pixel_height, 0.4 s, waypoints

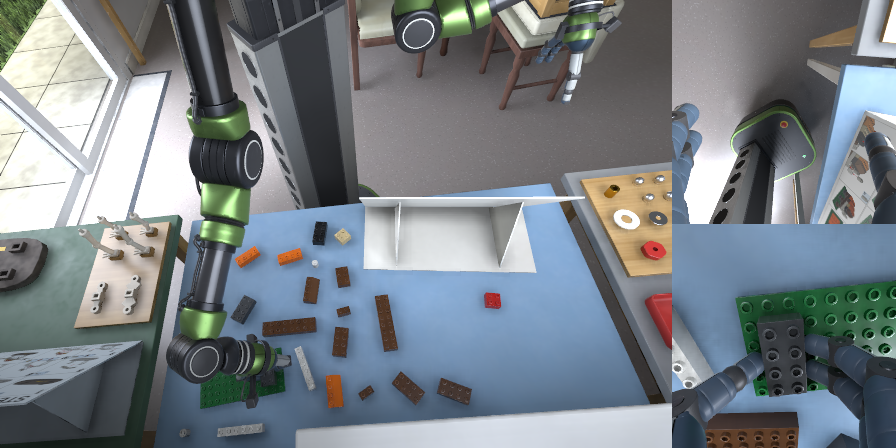R -240 837 128, -3 100 0, -98 -3 -17, 29, tips 0 -23 143, 12 23 146, -12 23 146. L 463 612 738, 0 100 0, 4 0 -100, 126, tips 0 75 145, 12 -74 147, -12 -74 147. Base. Camera 863, -9 86 51, 99 10 0

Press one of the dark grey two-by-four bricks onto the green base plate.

R265369030501500497503t500499500i500501500m500502500 L554076252 B500500500
